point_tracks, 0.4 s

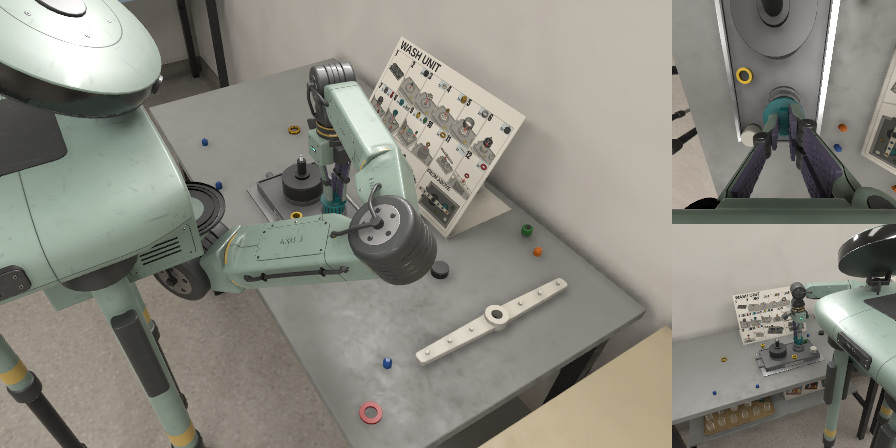R -5 -68 1089, 1 72 69, 86 -35 36, 11. Base. Camera 824, 0 -72 -69
0: (332.2, 141.8, 1.006)
1: (326.3, 192.4, 1.083)
2: (339.2, 187.5, 1.095)
base: (0.000, 0.000, 0.000)

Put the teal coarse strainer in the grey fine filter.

0: (332.2, 144.7, 1.011)
1: (327.3, 194.5, 1.089)
2: (338.2, 190.3, 1.098)
